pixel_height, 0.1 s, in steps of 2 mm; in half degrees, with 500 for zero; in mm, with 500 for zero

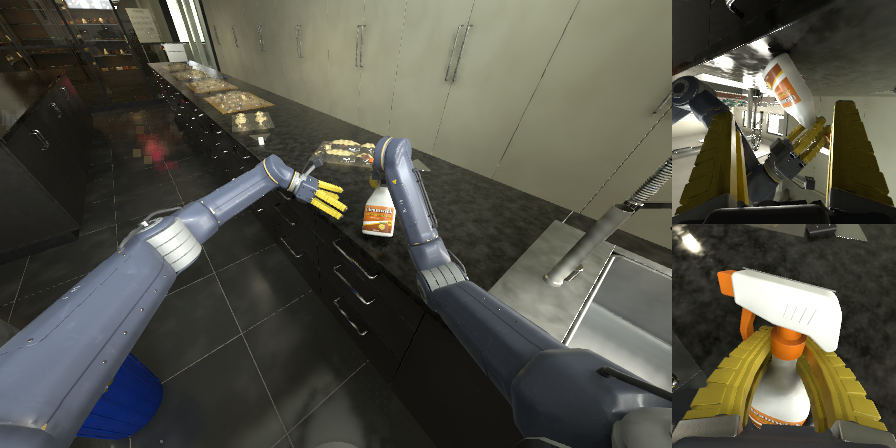R 168 428 731, 9 73 68, 99 1 -15, 18. L 22 445 626, 89 46 -1, -7 17 98, 110. Camera 1494, 0 65 76, 100 0 0

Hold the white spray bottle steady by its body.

R382182533499500500498 L347204520486490491500
